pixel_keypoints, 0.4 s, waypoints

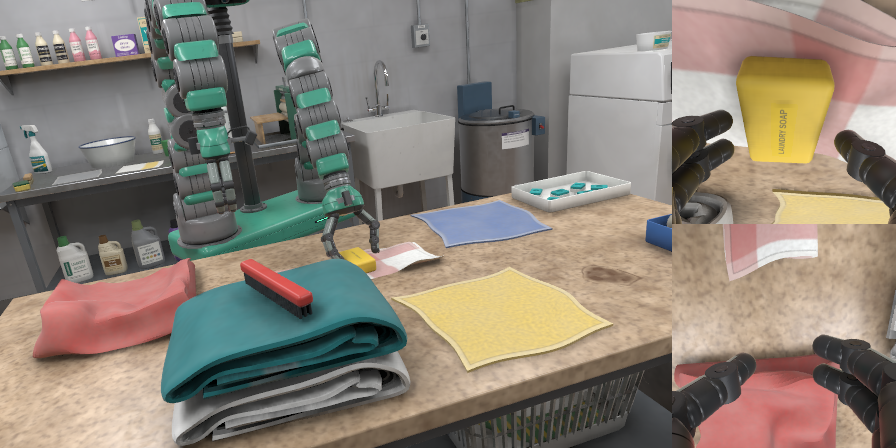R -219 -45 1009, 12 94 31, 25 27 -93, 40, tips 0 -29 145, 12 28 147, -12 28 147. L 45 62 1131, 27 96 -8, 92 -23 32, 72, tips 0 45 145, 12 -44 146, -12 -44 147. Camera 474, -12 -94 -33

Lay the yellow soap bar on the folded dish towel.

R377375500388459503390471497t500500500i500501500m500500501 L498404485532474486491489484t500504500i500496500m500496500
